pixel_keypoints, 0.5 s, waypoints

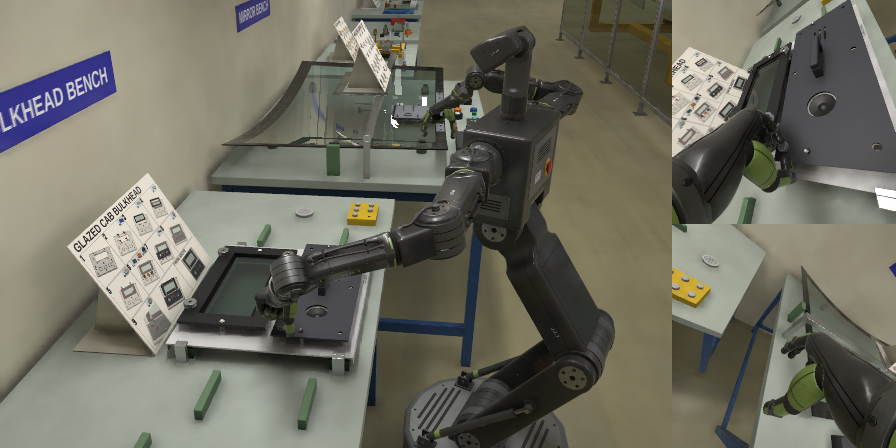R 352 -309 2131, 1 90 43, -93 -15 33, 81, tips 15 -1 125, 24 94 126, 7 95 125, -10 40 66, -21 40 59. L -109 221 1325, 0 89 46, 37 43 -82, 9, tips 17 -28 105, 18 -61 105, 7 -43 73, -10 -40 65, -21 -39 58. Base. Camera 846, -1 -90 -43

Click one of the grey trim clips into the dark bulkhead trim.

R603313500617366499586362501t500499500m500500500r500501500l500500500 L447588500451667498446652502t500502502i499494502m499500501r500500501l501500501 B500500500
